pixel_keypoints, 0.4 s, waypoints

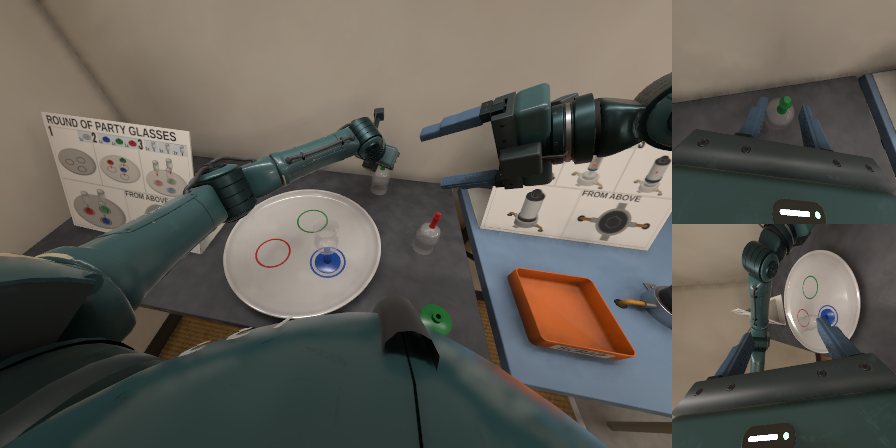R 159 -98 340, -71 2 70, 57 60 57, 88. L 140 -183 673, 38 2 92, 84 42 -36, 44. Base. Camera 501, 0 -65 -76

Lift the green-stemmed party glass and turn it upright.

R712369500 L537392523555415519537405519 B500500500
